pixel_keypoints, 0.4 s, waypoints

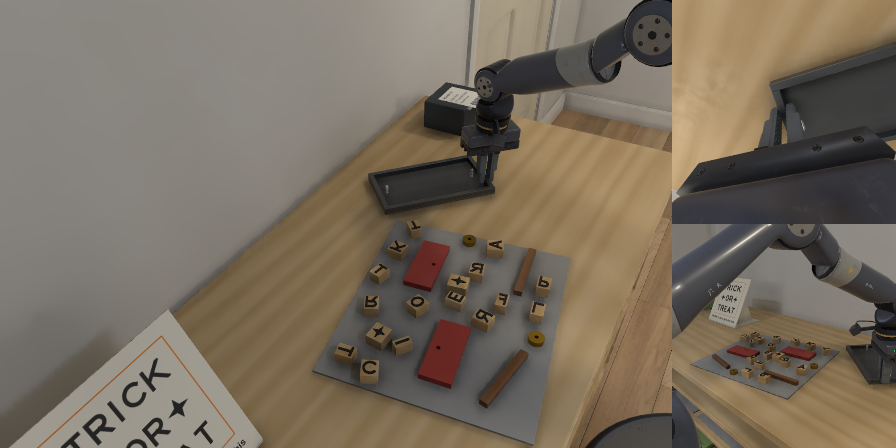R 326 -105 1249, 6 77 64, -98 18 -12, 10. Camera 1553, -7 -77 -63

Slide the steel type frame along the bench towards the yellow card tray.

R701398418697474419688473426
